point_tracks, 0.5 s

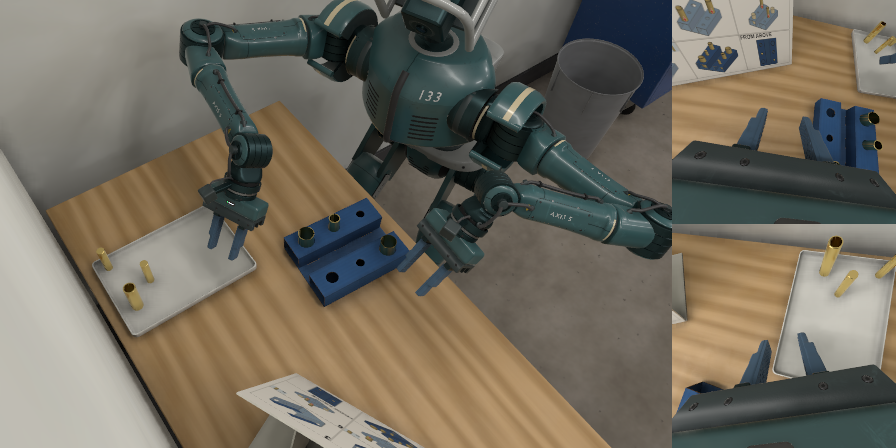R -218 46 1172, -32 85 41, -87 -44 23, 38. L 139 96 1072, -60 70 38, -53 -71 47, 46. Base. Camera 1099, 4 -57 -82
0: (238.2, 192.6, 1.122)
1: (235.0, 253.4, 1.165)
2: (210.3, 240.0, 1.179)
10: (459.0, 229.7, 1.027)
11: (402.3, 263.2, 1.088)
12: (424.1, 290.9, 1.057)
base: (0.000, 0.000, 0.000)

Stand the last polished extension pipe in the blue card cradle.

0: (182.5, 213.6, 1.102)
1: (173.7, 276.1, 1.134)
2: (151.0, 260.2, 1.150)
10: (459.0, 229.8, 1.027)
11: (402.3, 263.2, 1.088)
12: (424.1, 291.0, 1.057)
